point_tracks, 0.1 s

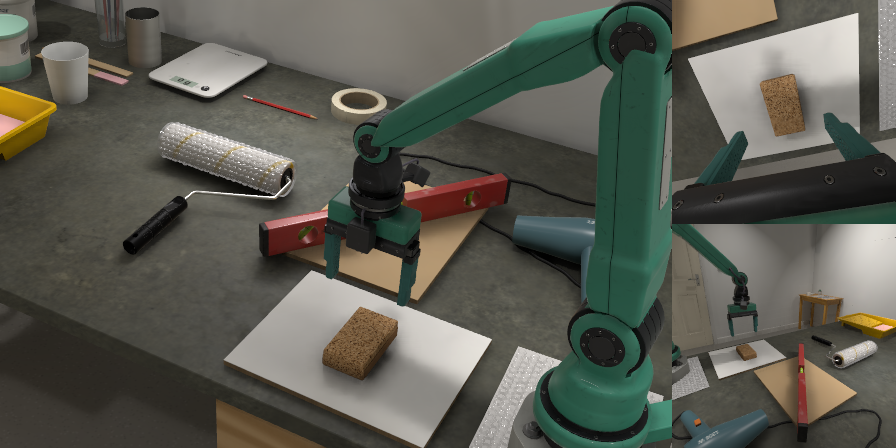R 42 76 1239, -6 82 57, 88 31 -37, 96. Camera 891, 5 -82 -57
0: (374.1, 205.0, 1.171)
1: (328.6, 265.9, 1.260)
2: (406.3, 295.4, 1.218)

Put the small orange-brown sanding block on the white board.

0: (374.3, 203.5, 1.169)
1: (328.8, 264.6, 1.259)
2: (406.7, 294.0, 1.216)
